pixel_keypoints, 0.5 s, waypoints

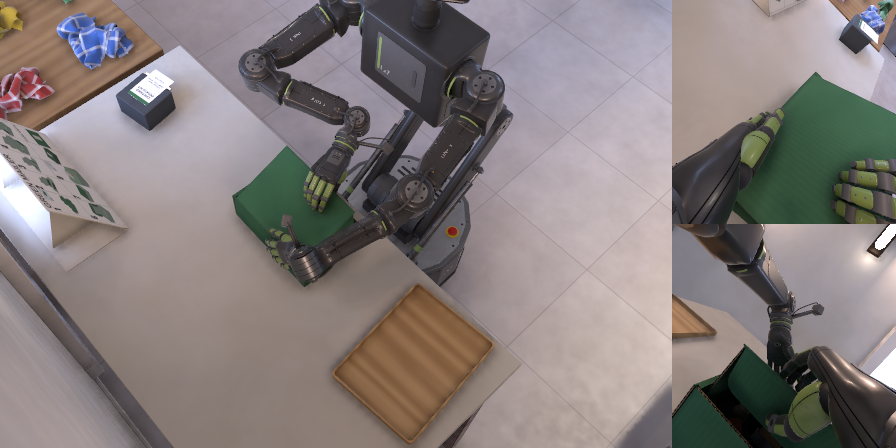R -28 -52 1859, -28 84 46, -38 34 -86, 48, tips 16 16 125, 21 79 125, 4 80 126, -12 74 122, -28 76 109. L -80 24 1851, 40 -39 83, 83 -23 -51, 29, tips 55 -104 75, 27 -143 97, 5 -153 102, -18 -144 97, -40 -123 85. Base. Camera 2506, 1 -50 -87

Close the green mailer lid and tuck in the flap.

R503405501496460502488472509t499503500i500499500m500500500r500501500l500501500 L445543500474510501461516499t500500500i500501500m500500500r500500500l500501501 B500500500
